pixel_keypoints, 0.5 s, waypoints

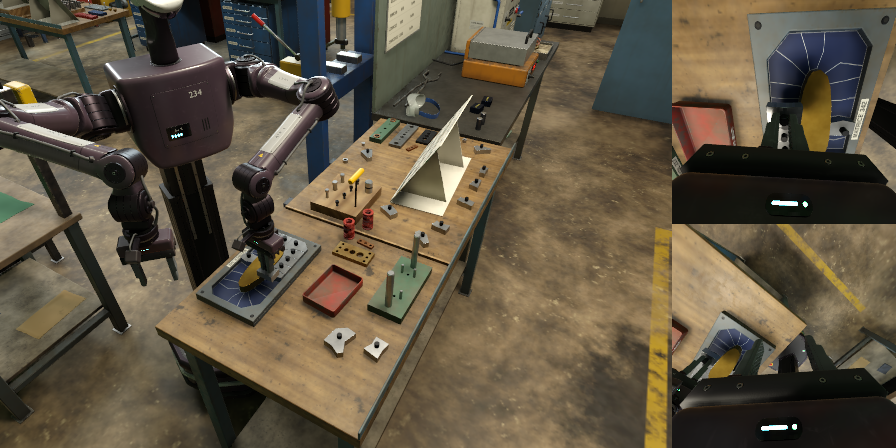R -408 122 1040, 2 77 64, -97 17 -17, 59. L -191 118 1253, 2 78 63, -80 -36 48, 12. Base. Camera 1826, -2 -77 -63

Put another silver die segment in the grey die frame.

R309519500341571500306581500 L427516506429562503434567508 B500500500
